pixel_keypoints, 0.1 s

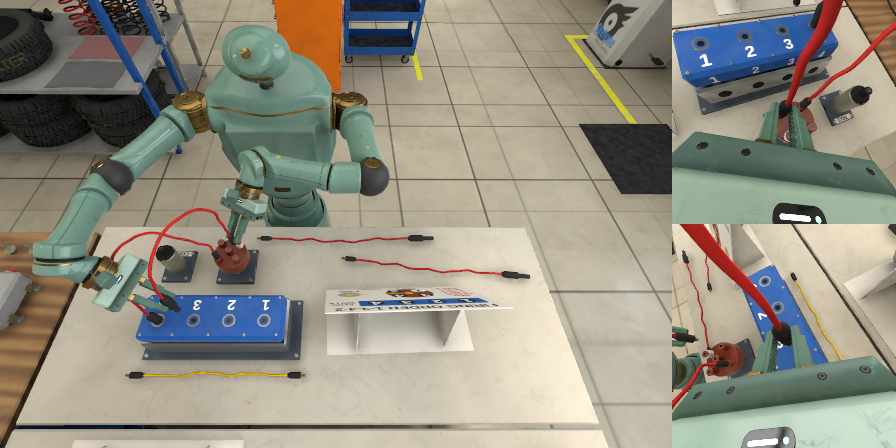R -385 173 710, 66 53 53, -25 82 -51, 20. L -276 33 855, -36 89 27, -86 -43 27, 15. Base. Camera 957, 1 -54 -84

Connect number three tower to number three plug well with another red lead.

R283587521339616509335628524 L408466516394522512399528517 B500500500
